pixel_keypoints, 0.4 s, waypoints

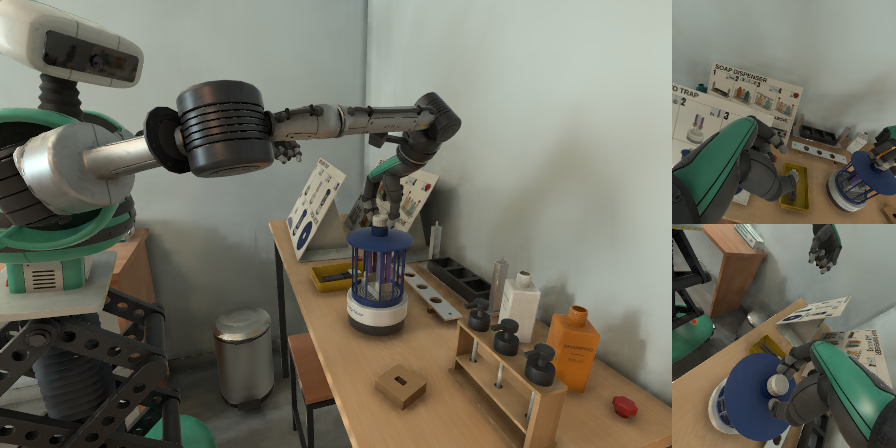R 93 -13 687, 0 94 33, -51 -28 81, 37, tips 15 21 124, 24 73 125, 6 72 125, -10 40 65, -21 39 59. L -119 -172 900, 51 78 -35, -75 21 -63, 17, tips 15 -25 124, 16 -69 125, 7 -43 74, -10 -40 66, -22 -39 60. Camera 442, 0 -95 -31

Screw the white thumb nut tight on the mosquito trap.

R547400500552495504537486493t500505500i500495500m500495500r500500500l500500500 L434355498446402495461399501t500499500i500500500m499500500r500500499l500501499
